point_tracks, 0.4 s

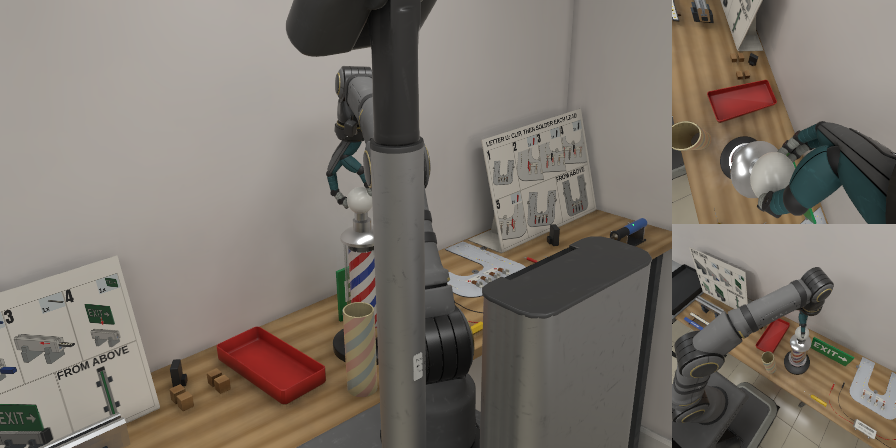R 41 -52 1397, 48 87 12, -75 34 57, 44, tips 10 9 104, 18 66 106, 3 66 105. Base. Camera 831, -6 -92 -39
0: (326.1, 141.0, 1.382)
1: (369.1, 189.8, 1.379)
2: (343.5, 201.7, 1.415)
3: (0.010, 0.009, 0.104)
4: (0.018, 0.066, 0.106)
5: (0.003, 0.066, 0.105)
base: (0.000, 0.000, 0.000)

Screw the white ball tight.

0: (353.2, 134.5, 1.413)
1: (357.5, 193.3, 1.376)
2: (356.9, 197.0, 1.424)
3: (0.016, 0.038, 0.098)
4: (0.017, 0.050, 0.103)
5: (0.003, 0.057, 0.103)
